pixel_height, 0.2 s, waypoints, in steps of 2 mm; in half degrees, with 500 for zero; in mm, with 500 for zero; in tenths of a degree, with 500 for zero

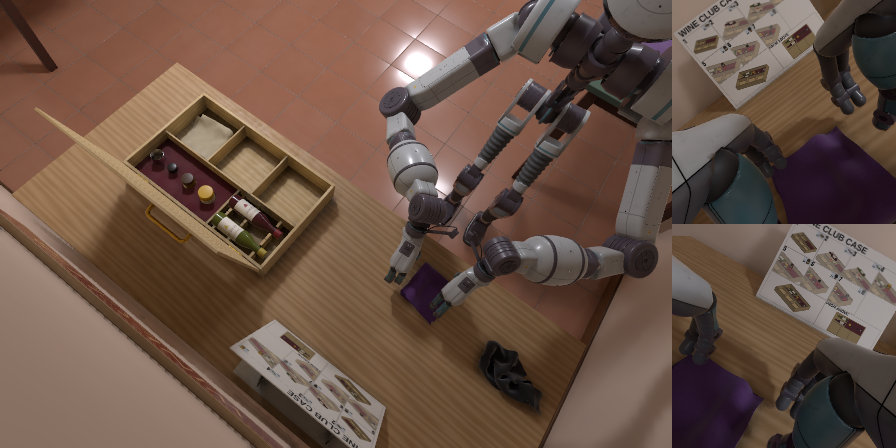R 316 1323 417, 8 99 -6, -60 0 -80, 30, tips 21 33 153, 29 83 155, 6 83 155. L 453 1325 341, 2 100 3, 71 -4 70, 85, tips 21 -6 153, 30 -112 155, 6 -111 155. Base. Camera 2197, 7 91 40, 100 -8 0

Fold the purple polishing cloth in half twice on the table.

R401271437501500501501t500501500i501501500m500499500 L440304442497494502470t500484500i500518500m500513500 B500499500
